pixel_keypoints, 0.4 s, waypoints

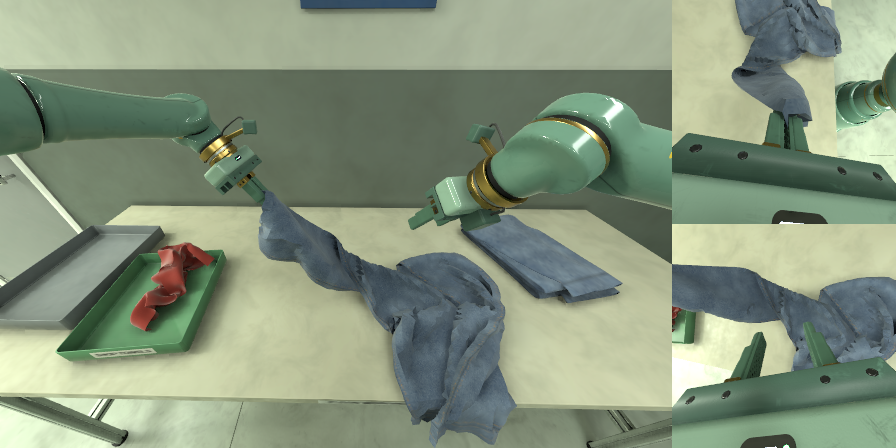R 170 -6 410, -26 34 91, 94 -11 31, 49. L -147 -46 495, 60 70 39, -19 60 -78, 3. Base. Head 0 37. Camera 1392, 0 -80 -60

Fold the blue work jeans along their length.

R662453497586503493615495498 L388387474428460486431454476 B500500500 E500501
